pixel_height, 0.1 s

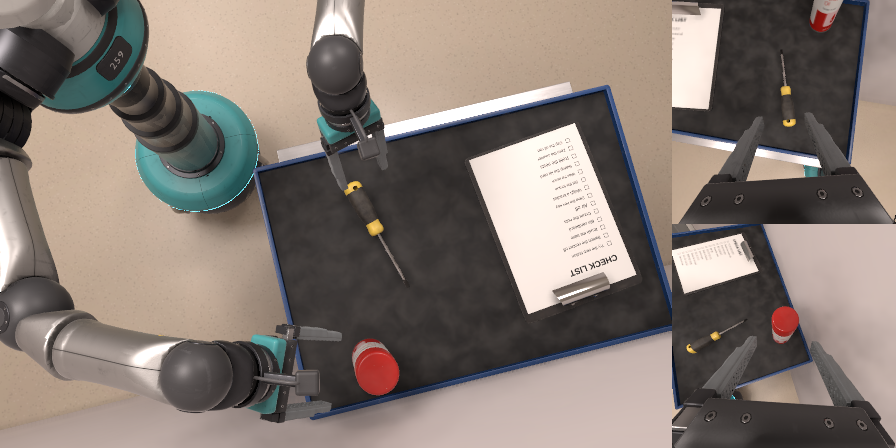R -9 747 -121, 55 83 -11, -16 -3 -99, 80. L 45 861 168, 19 89 -41, -88 -3 -47, 60. Camera 1005, 0 100 10, 100 0 0

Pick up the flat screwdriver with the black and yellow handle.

R356377240503507502500 L363186110505499500500
